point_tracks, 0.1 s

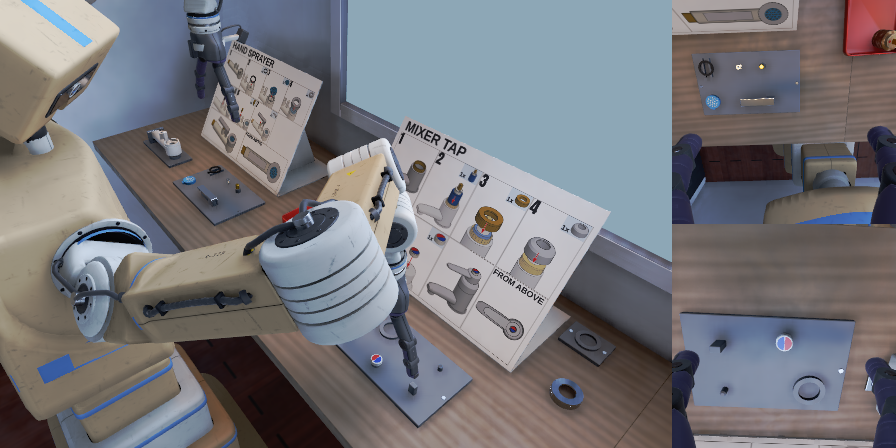R 65 179 739, 0 79 62, -64 -48 60, 126, tips 0 -75 146, 0 74 147. L -249 -252 982, -1 79 62, 64 48 -61, 126, tips 0 75 146, 0 -74 147. Base. Camera 677, 0 -79 -62
0: (381.4, 282.4, 0.666)
1: (410.5, 367.3, 0.695)
2: (346.1, 309.2, 0.784)
3: (0.000, -0.075, 0.146)
4: (0.000, 0.074, 0.147)
10: (206.6, 43.6, 0.908)
11: (233.6, 114.2, 0.937)
12: (199.8, 91.6, 1.026)
13: (0.000, 0.075, 0.146)
14: (0.000, -0.074, 0.147)
base: (0.000, 0.000, 0.000)

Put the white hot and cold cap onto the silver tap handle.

0: (381.6, 282.2, 0.667)
1: (406.6, 363.3, 0.701)
2: (349.6, 312.0, 0.780)
3: (0.000, -0.062, 0.147)
4: (0.000, 0.062, 0.147)
10: (206.7, 43.6, 0.908)
11: (233.7, 114.1, 0.937)
12: (199.9, 91.6, 1.026)
